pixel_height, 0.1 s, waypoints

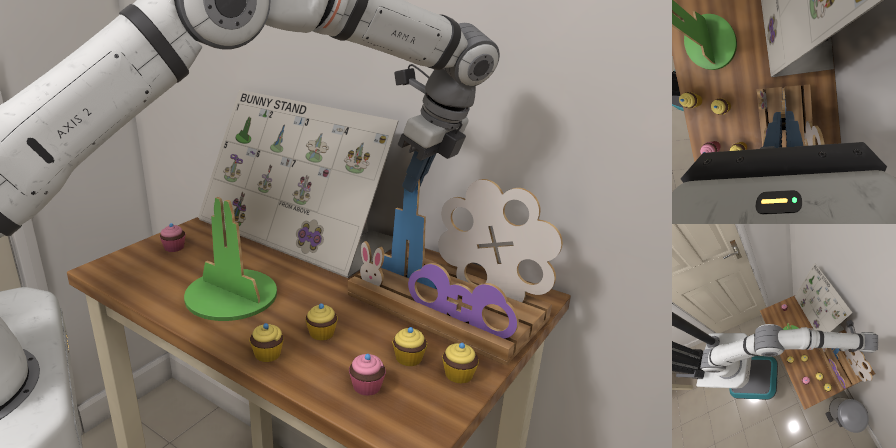R 125 347 905, -26 94 23, 65 0 76, 5. Base. Camera 553, 0 42 91, 100 0 0

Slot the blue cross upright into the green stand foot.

R412164235499500500495 B500500500
